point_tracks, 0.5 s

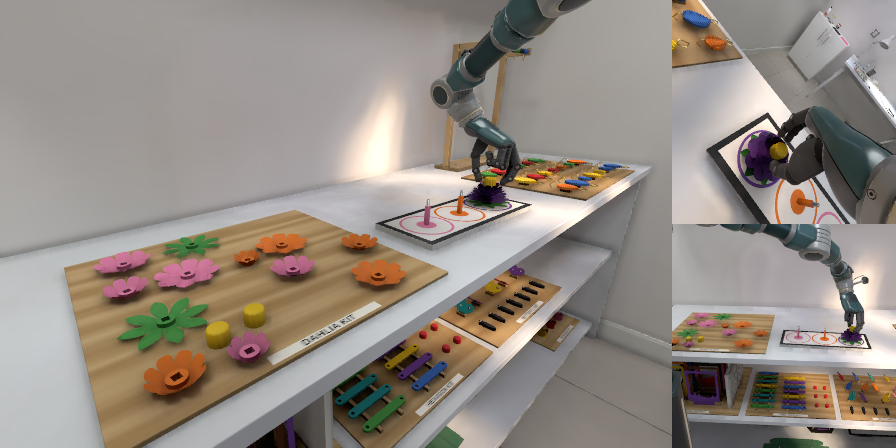R 361 -108 807, 2 94 34, 87 15 -46, 38, tips 15 20 124, 24 73 126, 6 74 125, -10 41 65, -21 39 59. Base. Camera 261, -2 -94 -35
0: (497.6, 123.0, 0.766)
1: (476.9, 175.5, 0.820)
2: (504.1, 177.7, 0.793)
3: (0.015, 0.020, 0.124)
4: (0.024, 0.073, 0.126)
5: (0.006, 0.074, 0.125)
6: (-0.010, 0.041, 0.065)
7: (-0.021, 0.039, 0.059)
base: (0.000, 0.000, 0.000)

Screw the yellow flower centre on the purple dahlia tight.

0: (497.5, 121.7, 0.765)
1: (477.2, 175.3, 0.811)
2: (503.9, 175.7, 0.801)
4: (0.024, 0.074, 0.126)
6: (-0.010, 0.040, 0.065)
